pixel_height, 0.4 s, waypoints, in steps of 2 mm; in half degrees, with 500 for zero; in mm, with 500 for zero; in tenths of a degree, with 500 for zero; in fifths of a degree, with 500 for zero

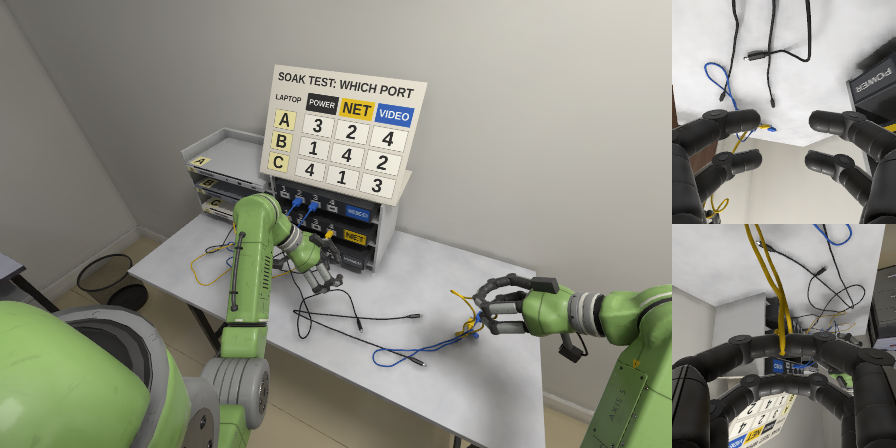R 277 474 321, -50 64 58, -76 0 -65, 0, tips 18 -8 131, 18 7 131, -18 5 131, -18 -5 131. L -1 569 458, 61 79 4, -6 0 100, 35, tips 19 26 131, 18 -25 131, -18 -25 131, -18 26 131. Base. Head 25 41. Camera 1540, 0 66 75, 100 0 0

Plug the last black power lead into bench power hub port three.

R496275565501507500500t500514491i500479486m500481486r500520486 L335273486500500500501t500500500i500499500m500501500r500500500 B500500500 E499500
